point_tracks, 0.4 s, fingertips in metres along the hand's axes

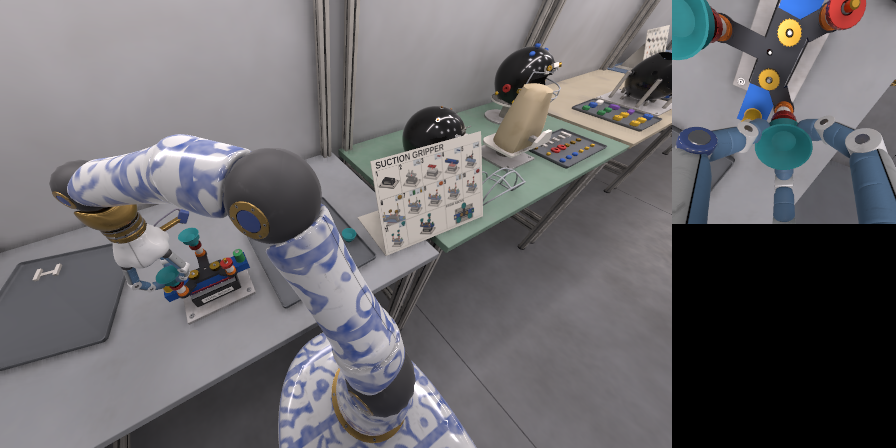R -368 116 552, 0 69 73, 43 66 -62, 27, tips 0 -22 145, 18 11 145, -18 11 145. Base. Head -30 47. Camera 657, 0 -68 -73
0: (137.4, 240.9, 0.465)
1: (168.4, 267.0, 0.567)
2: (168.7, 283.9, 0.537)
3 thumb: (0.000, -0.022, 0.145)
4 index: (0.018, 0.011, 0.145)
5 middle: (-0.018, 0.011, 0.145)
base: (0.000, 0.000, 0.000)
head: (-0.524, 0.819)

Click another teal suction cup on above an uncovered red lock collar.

0: (136.7, 239.9, 0.464)
1: (168.1, 268.6, 0.561)
2: (168.3, 280.3, 0.541)
3 thumb: (0.000, -0.012, 0.140)
4 index: (0.003, 0.002, 0.137)
5 middle: (-0.002, 0.002, 0.137)
